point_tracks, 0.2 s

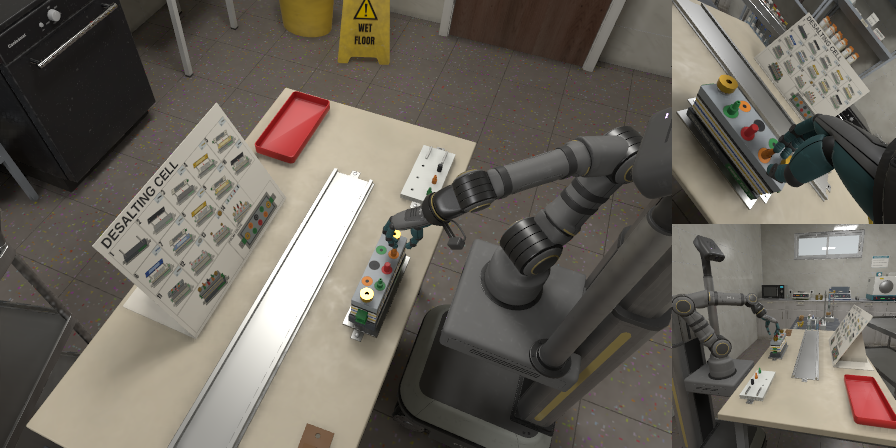R 138 41 1090, -2 60 80, -97 -20 13, 16, tips 12 25 104, 19 52 104, 5 54 105. Base. Camera 1033, 0 -60 -80
0: (408.1, 207.1, 0.994)
1: (409.1, 244.4, 1.088)
2: (392.2, 240.9, 1.092)
3: (0.012, 0.025, 0.104)
4: (0.019, 0.052, 0.104)
5: (0.005, 0.054, 0.105)
base: (0.000, 0.000, 0.000)

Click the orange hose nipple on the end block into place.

0: (407.4, 209.7, 1.000)
1: (410.0, 246.5, 1.094)
2: (392.3, 242.9, 1.099)
3: (0.012, 0.024, 0.104)
4: (0.020, 0.056, 0.106)
